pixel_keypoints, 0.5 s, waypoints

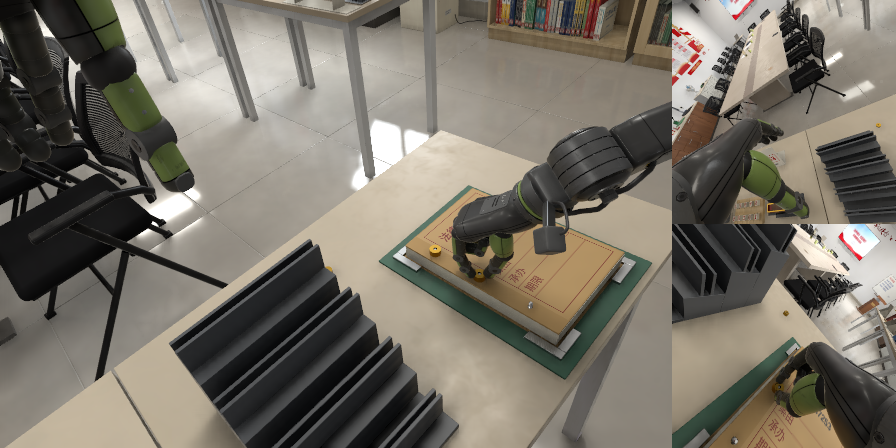R 206 66 663, 17 73 67, -87 -20 44, 1, tips 12 35 124, 20 57 125, 6 45 70, -10 41 62, -21 40 56. L -130 -42 256, 16 73 66, 83 26 -49, 96, tips 15 12 123, 21 -106 124, 4 -106 125, -13 -107 122, -28 -104 102. Camera 567, -16 -73 -66

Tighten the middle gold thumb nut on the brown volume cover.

R645474500652571497631563502t504494500i495507500m500500499r500500500l500501500 L127083499335417500214362500
